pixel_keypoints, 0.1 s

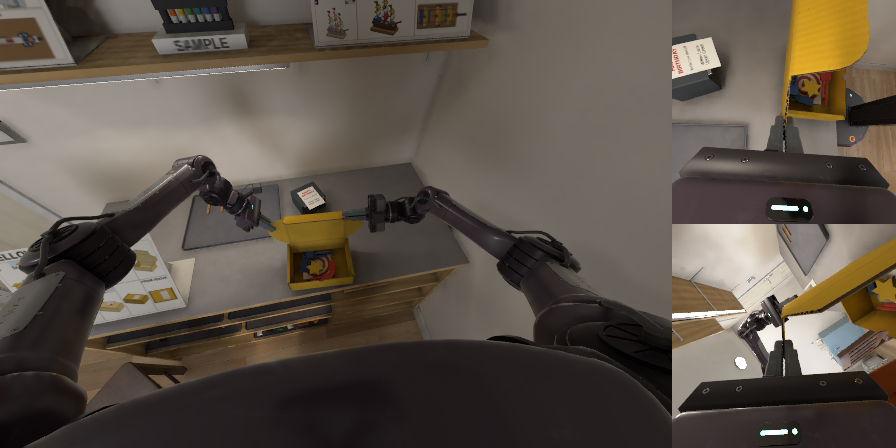R 30 -26 703, -100 7 2, 7 91 41, 3. L -217 10 758, 53 49 70, 14 76 -64, 3. Base. Head -9 54. Camera 1605, 0 -58 -82

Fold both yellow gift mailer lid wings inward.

R547485504508482497509495508 L407475500435509495436498504 B500500500
